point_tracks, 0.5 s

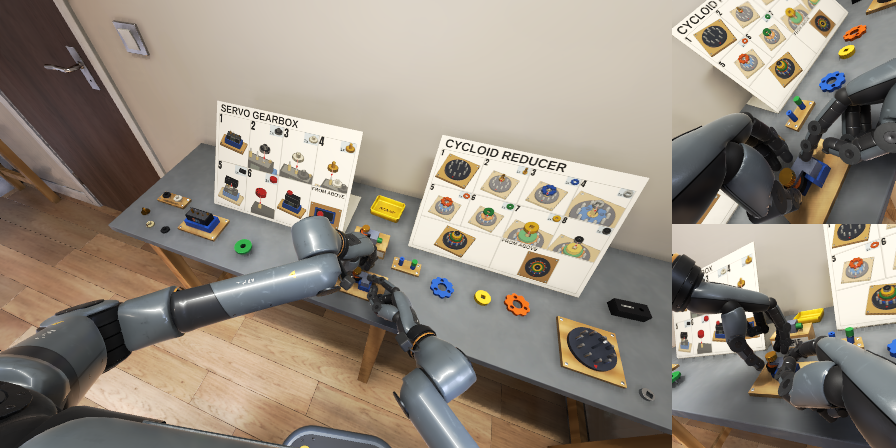R 68 183 670, -77 12 63, 35 -74 57, 0, tips 35 77 94, 30 110 121, 6 40 65, -13 38 59. L 52 109 706, 0 64 77, -77 50 -41, 31, tips 16 -23 123, 26 -71 125, 6 -70 124, -13 -41 62. Base. Camera 671, 0 -64 -77
0: (414.1, 306.5, 0.595)
1: (363.5, 307.5, 0.665)
2: (366.0, 299.7, 0.676)
3: (0.035, 0.077, 0.094)
4: (0.030, 0.110, 0.121)
5: (0.006, 0.040, 0.065)
6: (-0.013, 0.038, 0.059)
10: (359.8, 238.5, 0.614)
11: (348.9, 274.5, 0.696)
12: (364.5, 262.6, 0.717)
13: (0.016, -0.023, 0.123)
14: (0.026, -0.071, 0.125)
15: (0.006, -0.070, 0.124)
16: (-0.013, -0.041, 0.062)
base: (0.000, 0.000, 0.000)

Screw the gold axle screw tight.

0: (413.7, 307.1, 0.600)
1: (363.6, 309.3, 0.669)
2: (366.2, 301.6, 0.681)
4: (0.029, 0.104, 0.123)
10: (355.8, 234.0, 0.597)
11: (346.4, 270.0, 0.683)
12: (362.2, 257.1, 0.702)
13: (0.017, -0.022, 0.124)
16: (-0.013, -0.040, 0.067)
